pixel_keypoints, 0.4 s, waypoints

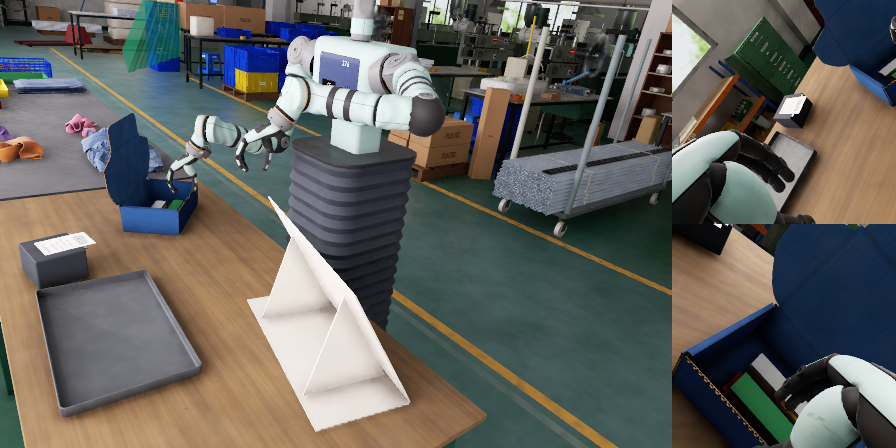R -462 -107 1490, 4 91 42, -100 6 -4, 44, tips 13 11 104, 18 68 105, 4 68 105. L -195 -139 1182, -10 91 40, 95 -3 30, 32, tips 12 -17 104, 18 -61 105, 4 -62 105. Base. Camera 1462, 10 -91 -40

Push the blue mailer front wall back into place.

R346393487365449489341452487t500499500i500500500 L420339500428413499410412501t500500500i500500500m500500500 B507490479
